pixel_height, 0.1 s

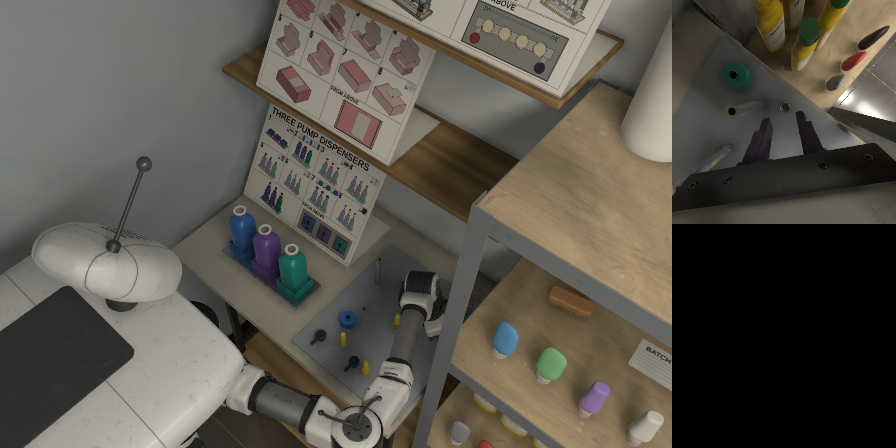R 242 1341 751, 29 96 4, 14 -1 -99, 34. Base. Camera 1423, 0 78 63, 100 1 0

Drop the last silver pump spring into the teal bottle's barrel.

R441334067501500498500
